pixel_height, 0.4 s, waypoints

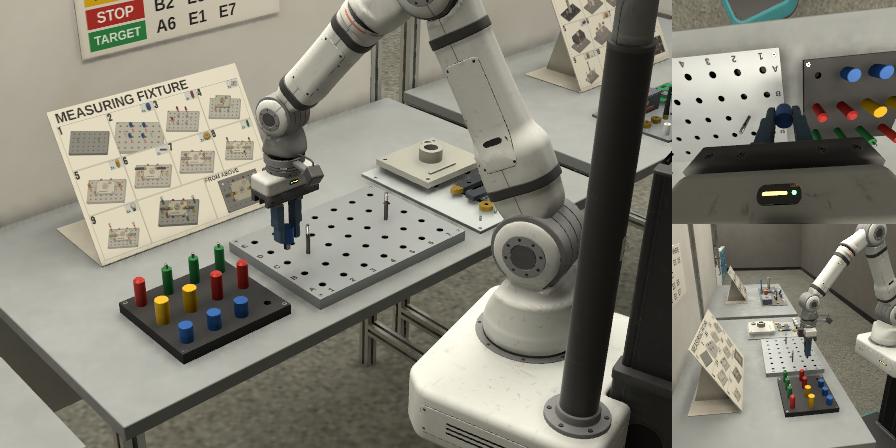R -89 830 1484, 0 100 -1, -75 0 -66, 23. Camera 949, 0 48 88, 100 0 0

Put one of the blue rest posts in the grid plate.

R325191127500500500478
